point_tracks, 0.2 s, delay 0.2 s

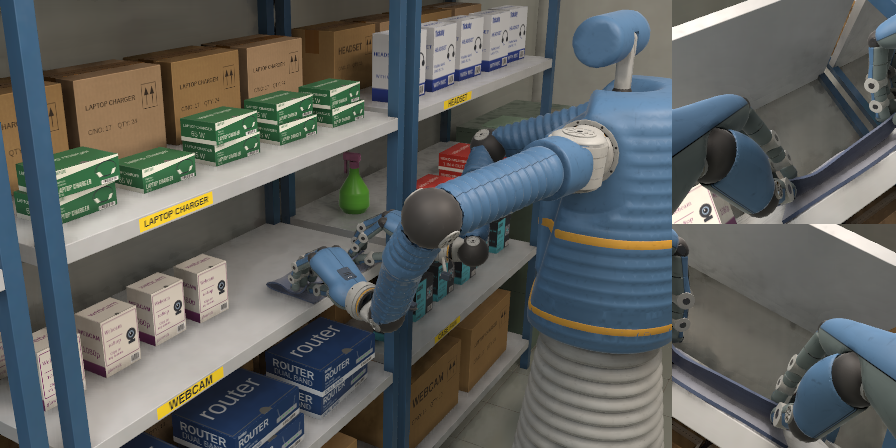R 66 81 2250, -77 43 48, -53 -84 -9, 0, tips 28 61 198, 38 88 201, 7 86 199, -22 81 194. L -60 150 2065, -52 31 80, 36 93 -13, 0, tips 27 -63 197, 38 -89 201, 7 -85 199, -22 -81 194. Camera 1893, -1 -94 -34
0: (393.4, 233.8, 2.193)
1: (360.6, 255.4, 2.251)
2: (356.8, 249.3, 2.249)
3: (0.028, 0.061, 0.198)
4: (0.038, 0.088, 0.201)
5: (0.007, 0.086, 0.199)
6: (-0.022, 0.081, 0.194)
10: (335.8, 269.5, 1.970)
11: (312.8, 285.8, 2.064)
12: (310.0, 278.5, 2.067)
13: (0.027, -0.063, 0.197)
14: (0.038, -0.089, 0.201)
15: (0.007, -0.085, 0.199)
16: (-0.022, -0.081, 0.194)

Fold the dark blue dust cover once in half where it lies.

0: (389.7, 228.1, 2.192)
1: (362.3, 258.1, 2.253)
2: (348.0, 235.4, 2.246)
3: (0.026, 0.032, 0.198)
4: (0.037, 0.114, 0.200)
5: (0.007, 0.116, 0.199)
6: (-0.022, 0.117, 0.194)
10: (332.9, 262.2, 1.972)
11: (313.8, 289.2, 2.063)
12: (303.4, 261.4, 2.073)
13: (0.027, -0.031, 0.198)
14: (0.037, -0.114, 0.200)
15: (0.007, -0.116, 0.200)
16: (-0.022, -0.118, 0.194)
